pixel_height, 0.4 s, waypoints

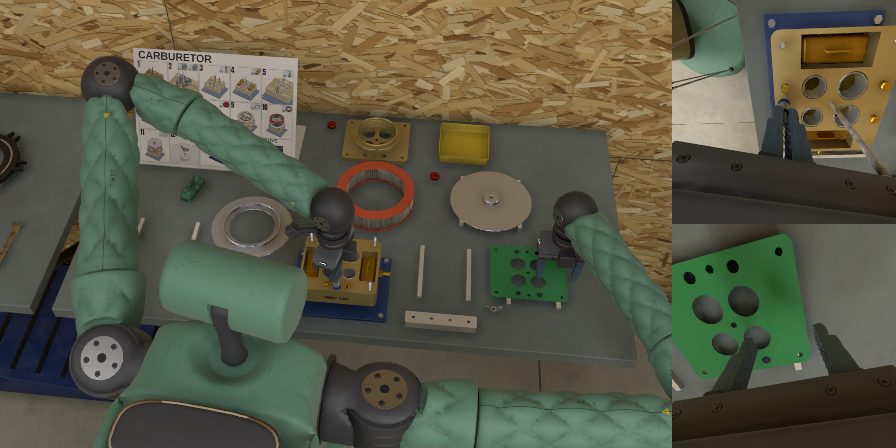R 461 1469 1102, 0 100 0, 99 0 -11, 66. L -35 1382 1043, 0 100 0, 37 0 93, 4. Base. Camera 1512, -2 76 65, 100 2 0

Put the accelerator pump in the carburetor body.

R556273042 L335277117500500500496 B500500500
